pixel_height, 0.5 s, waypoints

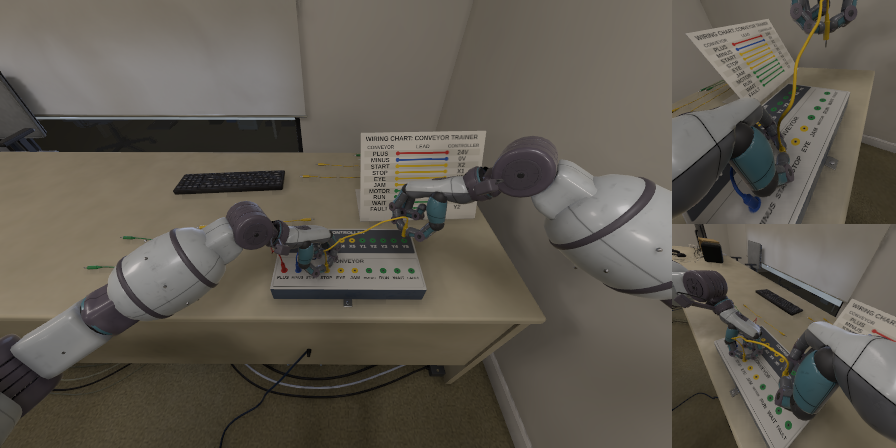R 157 415 389, -30 93 -20, -56 0 83, 0, tips 24 43 133, 27 69 135, 9 56 78. L -25 564 395, 30 93 -21, -66 4 -75, 0, tips 25 -43 133, 28 -68 135, 9 -55 79. Base. Head 0 45. Camera 628, 0 71 71, 100 0 0

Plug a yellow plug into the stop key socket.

R403231213t503518492i504482488m500500500 L326267062500500500501t500500500i500499500m500500500 B500500500
